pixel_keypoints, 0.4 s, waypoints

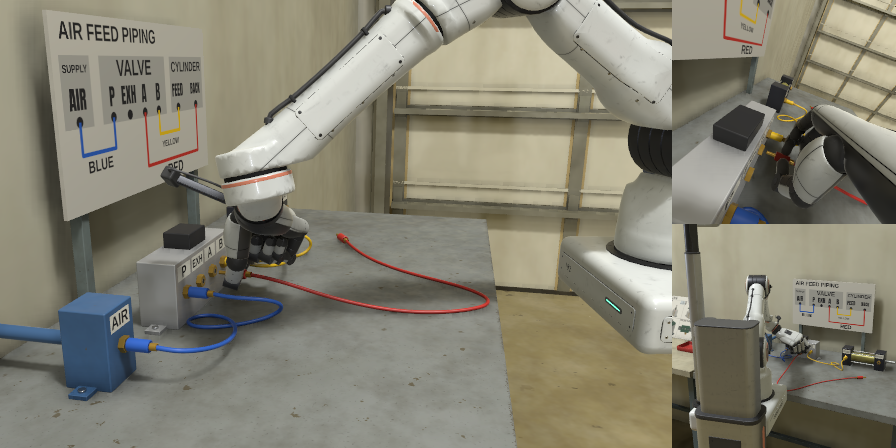R -154 88 1001, -27 83 48, 24 -43 87, 0, tips 25 53 154, 27 81 156, 9 64 89, -14 61 79, -31 60 72. Camera 1232, 1 -97 -26

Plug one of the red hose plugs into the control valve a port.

R418485502401583502405574502t502513494i502487492m500500500r500500500l501500500
